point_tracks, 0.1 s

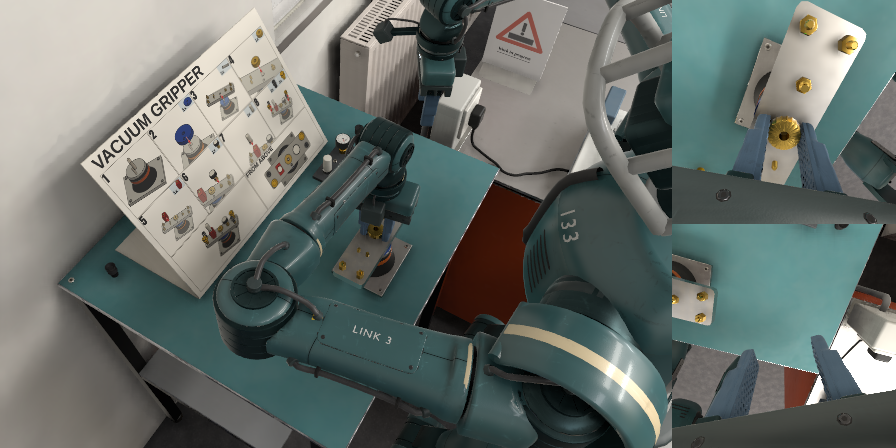R 151 -198 973, -1 56 83, 3 -83 56, 50. L 66 10 957, -1 56 83, 94 29 -19, 27. Base. Camera 892, 1 -57 -82
0: (436.5, 47.0, 0.874)
1: (426.5, 120.2, 0.953)
2: (423.9, 90.7, 0.993)
10: (380.2, 184.0, 0.858)
11: (388.3, 233.0, 0.953)
12: (361.5, 224.7, 0.962)
base: (0.000, 0.000, 0.000)

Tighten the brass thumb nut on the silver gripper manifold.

0: (436.6, 47.0, 0.874)
1: (426.6, 120.2, 0.953)
2: (424.0, 90.7, 0.992)
10: (381.0, 184.2, 0.859)
11: (393.4, 235.1, 0.951)
12: (358.0, 224.1, 0.963)
